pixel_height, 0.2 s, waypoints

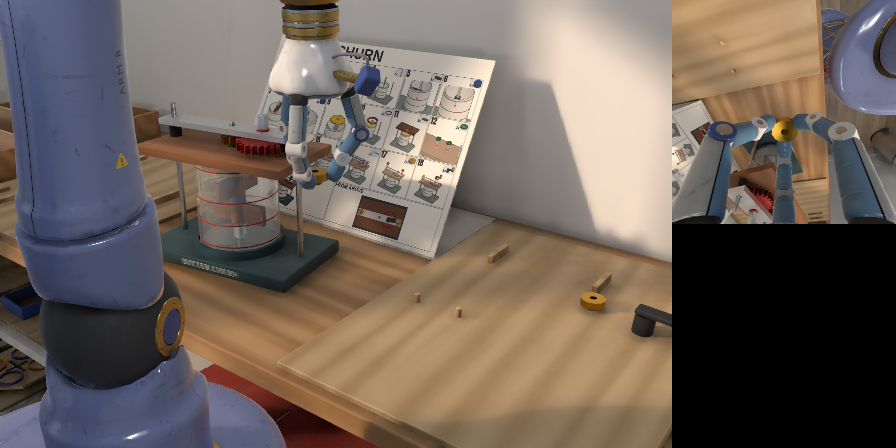R -27 273 791, 1 100 -1, -99 1 -16, 23, tips 0 -19 146, 17 10 146, -16 9 146. Base. Camera 475, -1 39 92, 100 1 0

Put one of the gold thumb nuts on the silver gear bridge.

R310143226501483501485t500512494i484490491m516492492 B500500500
